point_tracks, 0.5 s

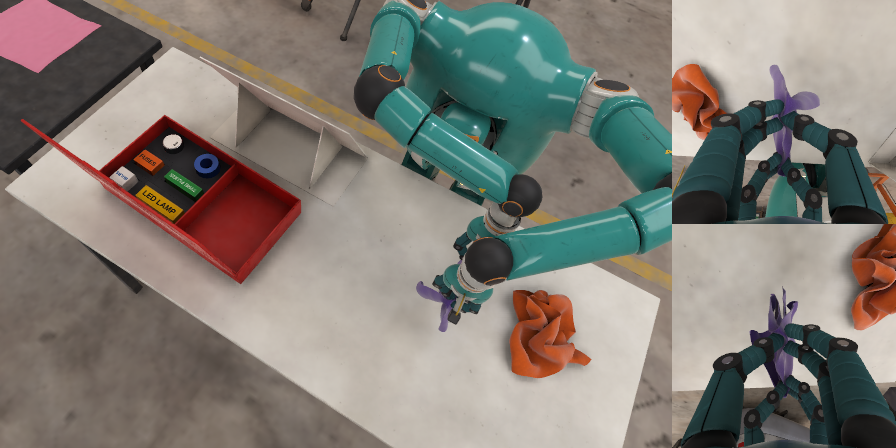R 287 81 942, -9 55 83, 87 46 -21, 0, tips 0 -8 145, 12 9 144, -12 6 147. L 240 150 906, 1 39 92, -86 -47 21, 0, tips 0 6 142, 12 -8 144, -12 -8 145. Base. Camera 1041, 6 -47 -88
0: (492.0, 231.0, 0.842)
1: (466.0, 259.0, 0.944)
2: (474.8, 263.4, 0.940)
3: (0.000, -0.008, 0.145)
4: (0.012, 0.009, 0.144)
5: (-0.012, 0.006, 0.147)
10: (468.4, 280.2, 0.795)
11: (448.4, 293.9, 0.908)
12: (457.4, 298.8, 0.903)
13: (0.000, 0.006, 0.142)
14: (0.012, -0.008, 0.144)
15: (-0.012, -0.008, 0.145)
base: (0.000, 0.000, 0.000)

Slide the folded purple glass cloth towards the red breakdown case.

0: (493.2, 231.2, 0.843)
1: (467.1, 259.0, 0.945)
2: (475.9, 263.4, 0.941)
3: (0.000, 0.020, 0.128)
4: (0.012, -0.009, 0.136)
5: (-0.012, -0.019, 0.133)
10: (469.2, 280.9, 0.794)
11: (448.7, 294.7, 0.906)
12: (457.7, 299.7, 0.902)
13: (0.000, -0.014, 0.130)
14: (0.012, 0.009, 0.136)
15: (-0.012, 0.010, 0.136)
base: (0.009, -0.029, 0.037)
